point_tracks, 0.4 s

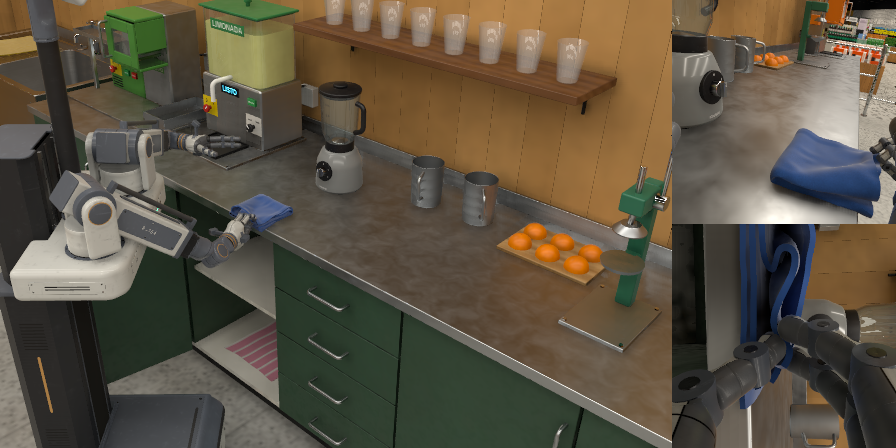R -276 -8 2354, 32 -40 86, 3 -90 -43, 0, tips 0 -7 146, 12 5 147, -12 6 148. L -379 -261 2517, 91 16 -37, -41 37 -84, 126, tips 0 76 146, 12 -74 147, -12 -74 147. Camera 2073, 1 -87 -49
0: (232.5, 236.1, 2.251)
1: (249.0, 223.2, 2.358)
2: (248.8, 217.6, 2.350)
3: (0.000, -0.007, 0.146)
4: (0.012, 0.005, 0.147)
5: (-0.012, 0.006, 0.148)
10: (195.0, 142.7, 2.562)
11: (212.9, 152.9, 2.456)
12: (235.5, 141.0, 2.578)
13: (0.000, 0.076, 0.146)
14: (0.012, -0.074, 0.147)
15: (-0.012, -0.074, 0.147)

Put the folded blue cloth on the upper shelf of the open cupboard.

0: (236.6, 234.8, 2.245)
1: (251.3, 222.8, 2.355)
2: (251.2, 217.1, 2.347)
3: (0.000, 0.018, 0.132)
4: (0.012, -0.013, 0.138)
5: (-0.012, -0.014, 0.138)
10: (195.0, 142.7, 2.562)
11: (212.9, 152.9, 2.456)
12: (235.6, 141.0, 2.578)
13: (0.000, 0.076, 0.145)
14: (0.012, -0.074, 0.146)
15: (-0.012, -0.073, 0.147)
